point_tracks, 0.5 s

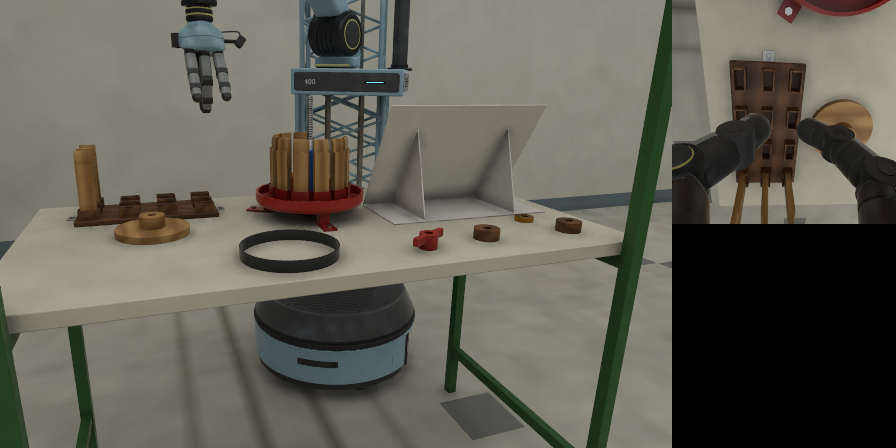R -303 -283 1192, 2 97 22, 35 20 -92, 21, tips 0 -23 176, 30 125 157, 0 21 178, -30 123 158. Base. Camera 1063, 2 -96 -28
0: (200.8, 47.3, 1.165)
1: (203.8, 101.6, 1.210)
2: (205.8, 101.4, 1.173)
3: (0.000, -0.023, 0.176)
4: (0.030, 0.125, 0.157)
5: (0.000, 0.021, 0.178)
6: (-0.030, 0.123, 0.158)
base: (0.000, 0.000, 0.000)

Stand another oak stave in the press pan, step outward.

0: (133.6, 58.1, 1.130)
1: (138.9, 113.7, 1.174)
2: (138.7, 113.7, 1.137)
6: (-0.030, 0.125, 0.157)
